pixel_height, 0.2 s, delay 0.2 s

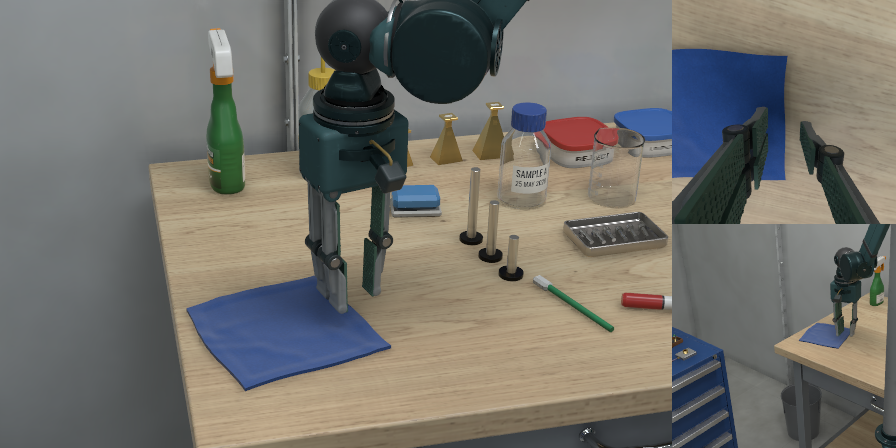R 20 687 1145, 0 100 0, 89 0 45, 40. Camera 734, 0 47 88, 100 0 0

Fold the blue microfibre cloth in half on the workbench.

R352295023500500500500
